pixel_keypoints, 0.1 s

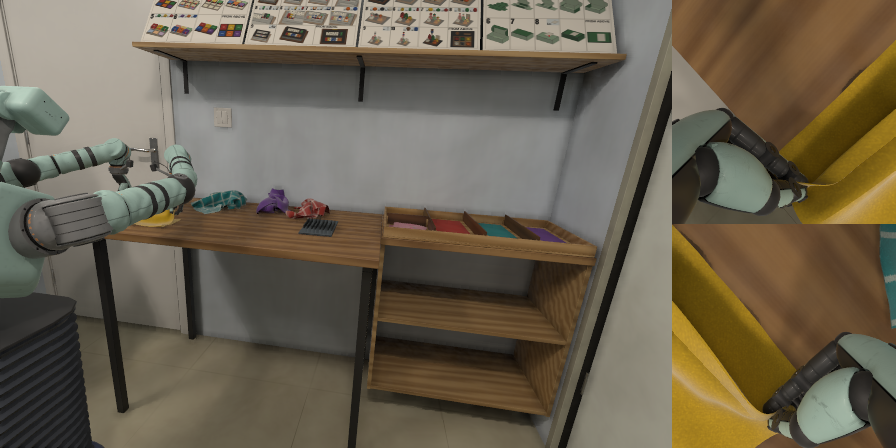R -611 -46 1224, -14 88 -44, 8 46 89, 0, tips 7 36 103, 15 40 105, 3 46 106. L -834 -78 1269, -13 91 -40, -8 -41 -91, 0, tips 13 -36 104, 18 -40 105, 2 -39 105. Base. Camera 1158, 6 -96 -27

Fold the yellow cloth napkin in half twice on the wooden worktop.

R347441501334479502337483502t508517493i502489495m501492496 L296430503282467502286470502t502479490i497515493m502506496 B500500500
